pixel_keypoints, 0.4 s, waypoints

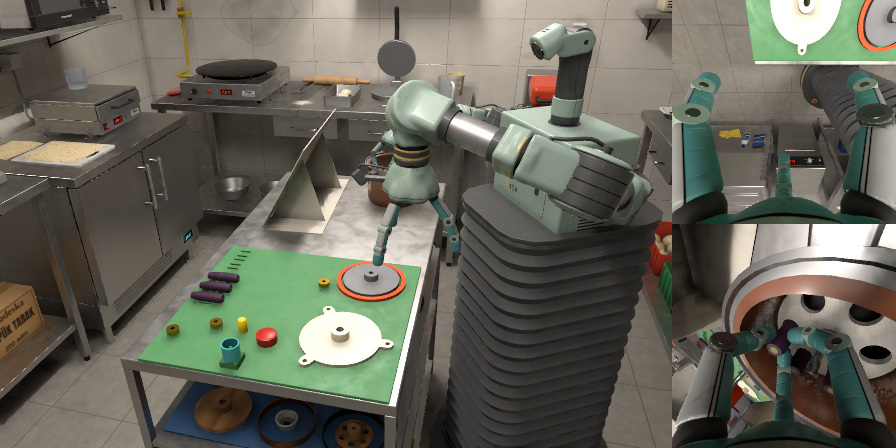R 149 -170 1793, -43 89 17, 89 44 -7, 19, tips 0 -19 146, 12 7 144, -17 10 146. L 129 29 967, 3 89 46, -26 -44 86, 142, tips 0 82 147, 71 -41 147, -71 -41 147. Base. Camera 779, -3 -89 -46

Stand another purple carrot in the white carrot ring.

R560372500538417500550426499t500497500i503502500m498502500 L573430500 B500500500
